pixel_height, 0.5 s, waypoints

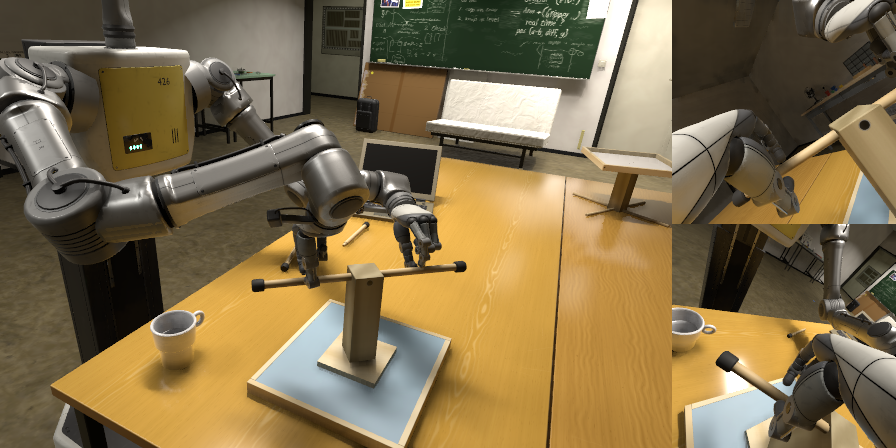R -33 394 677, 1 100 0, -26 0 97, 11, tips 17 32 122, 18 71 123, 7 46 76, -11 44 68. L 178 399 742, 16 77 -62, -21 64 74, 11, tips 17 -32 122, 18 -71 123, 7 -47 76, -11 -45 66. Base. Camera 612, 2 39 92, 100 -5 0

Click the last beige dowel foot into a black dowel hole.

R300249225499543504504t500497500i500502500m500501504r500499503 L398250189512479507504t500503500i500499500m500499503r500501505 B500500500
